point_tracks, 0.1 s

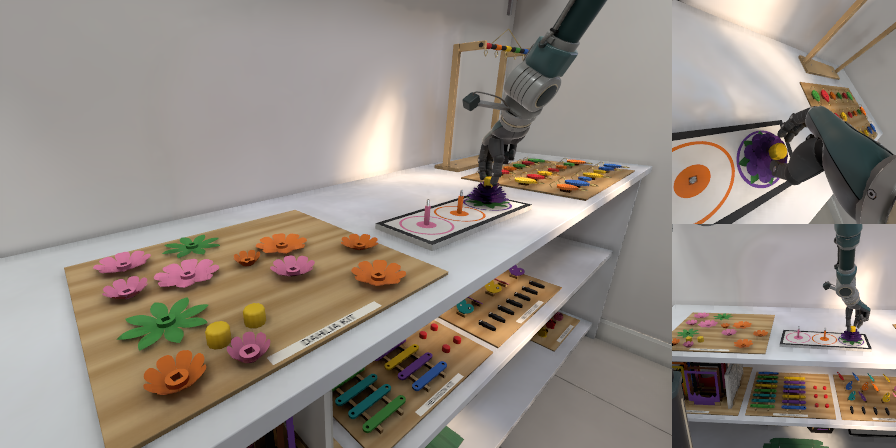R 359 -110 808, 2 94 35, 9 -35 93, 38, tips 15 20 124, 24 73 126, 6 74 125, -10 40 66, -21 39 59. Base. Camera 261, -2 -94 -35
0: (496.8, 122.3, 0.766)
1: (493.6, 178.7, 0.781)
2: (485.4, 173.1, 0.835)
3: (0.015, 0.020, 0.124)
4: (0.024, 0.073, 0.126)
5: (0.006, 0.074, 0.125)
6: (-0.010, 0.040, 0.066)
7: (-0.021, 0.039, 0.059)
base: (0.000, 0.000, 0.000)

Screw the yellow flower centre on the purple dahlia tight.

0: (497.2, 122.8, 0.765)
1: (493.6, 179.0, 0.782)
2: (486.1, 173.8, 0.832)
3: (0.015, 0.024, 0.124)
4: (0.024, 0.068, 0.126)
5: (0.006, 0.069, 0.125)
6: (-0.010, 0.040, 0.065)
